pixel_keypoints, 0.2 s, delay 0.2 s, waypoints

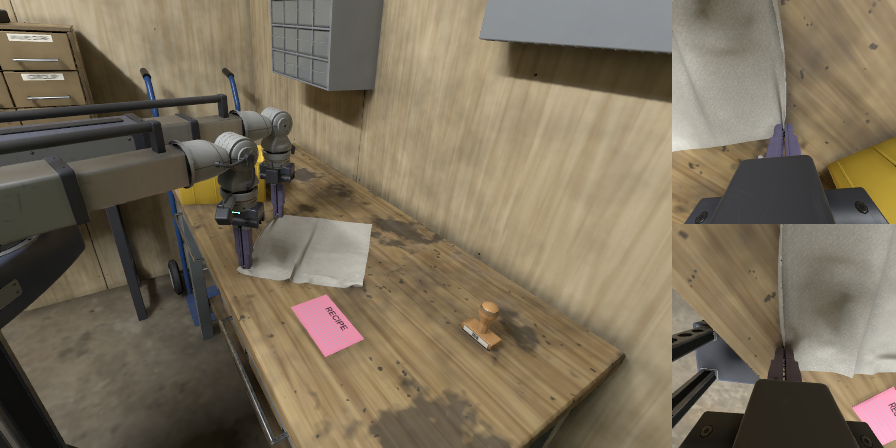R -191 80 736, -6 87 49, 98 14 -14, 2. L -154 -31 937, -6 87 49, -98 -14 14, 2. Camera 1356, 6 -87 -49

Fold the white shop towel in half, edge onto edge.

R404469488405545489412546490 L441409491439472491444474492
